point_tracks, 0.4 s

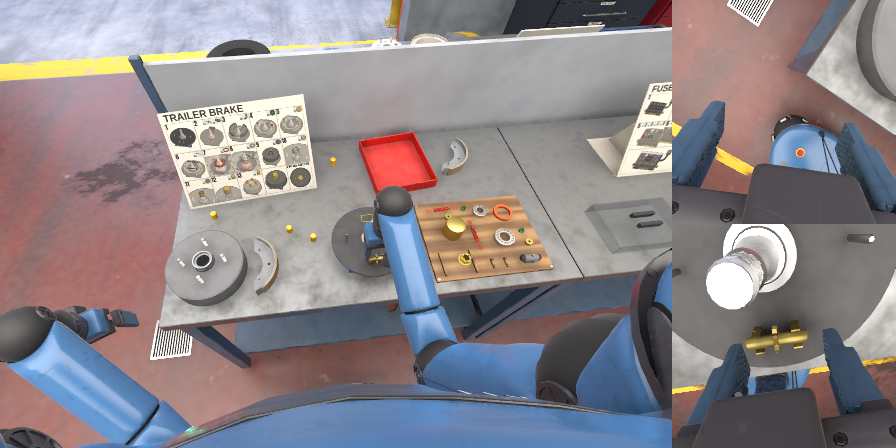R 118 76 846, 0 53 85, 99 -11 7, 63. L -478 227 665, -14 32 94, 87 -42 27, 94. Base. Camera 848, 0 -54 -84
0: (385.4, 228.5, 0.744)
1: (363.9, 253.4, 0.844)
2: (394.7, 249.8, 0.849)
10: (68.5, 332.0, 0.552)
11: (134.0, 318.1, 0.680)
12: (76.0, 346.0, 0.650)
base: (0.000, 0.000, 0.000)

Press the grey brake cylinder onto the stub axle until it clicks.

0: (423.3, 223.6, 0.726)
1: (399.9, 251.0, 0.824)
2: (424.5, 240.9, 0.837)
10: (68.6, 332.0, 0.552)
11: (134.1, 318.2, 0.680)
12: (76.0, 346.1, 0.649)
